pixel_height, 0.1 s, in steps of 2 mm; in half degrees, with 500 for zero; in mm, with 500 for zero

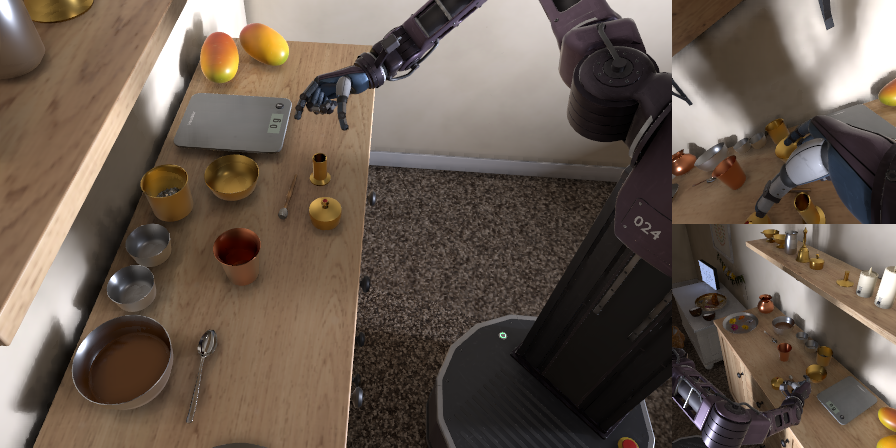R -26 611 722, -30 39 -87, -95 -2 32, 50, tips 12 -6 103, 12 78 105, 5 36 63, -8 33 55, -17 33 50. Camera 1553, 0 78 63, 100 0 0

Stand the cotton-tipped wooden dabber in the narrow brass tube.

R318120470502501499481t500509495i501491488m500500500r500501499l500500500
